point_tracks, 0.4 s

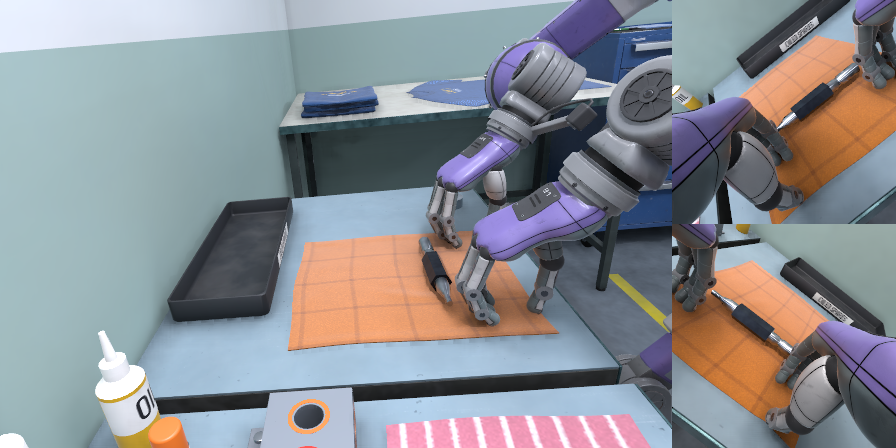R 185 15 606, 10 92 37, -99 14 -8, 30, tips 15 23 125, 21 67 125, 4 69 125, -12 65 122. L 182 81 463, 10 88 45, 98 -2 -18, 32, tips 14 -20 125, 21 -65 125, 4 -68 125, -12 -66 122. Base. Camera 1096, -9 -91 -41
0: (469.9, 148.7, 0.562)
1: (485.7, 231.5, 0.608)
2: (450.9, 236.5, 0.604)
3: (0.015, 0.023, 0.125)
4: (0.021, 0.067, 0.125)
5: (0.004, 0.069, 0.125)
6: (-0.012, 0.065, 0.122)
10: (516.3, 195.6, 0.408)
11: (532.3, 299.3, 0.458)
12: (481.0, 298.8, 0.467)
13: (0.014, -0.020, 0.125)
14: (0.021, -0.065, 0.125)
15: (0.004, -0.068, 0.125)
16: (-0.012, -0.066, 0.122)
base: (0.000, 0.000, 0.000)

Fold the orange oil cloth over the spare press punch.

0: (466.0, 150.6, 0.563)
1: (476.4, 233.9, 0.608)
2: (453.1, 237.2, 0.606)
3: (0.015, 0.022, 0.124)
4: (0.021, 0.060, 0.125)
5: (0.004, 0.063, 0.125)
6: (-0.012, 0.055, 0.122)
10: (510.6, 199.2, 0.409)
11: (517.9, 302.1, 0.461)
12: (484.6, 301.7, 0.467)
13: (0.015, -0.023, 0.125)
14: (0.021, -0.057, 0.125)
15: (0.004, -0.060, 0.125)
16: (-0.012, -0.058, 0.122)
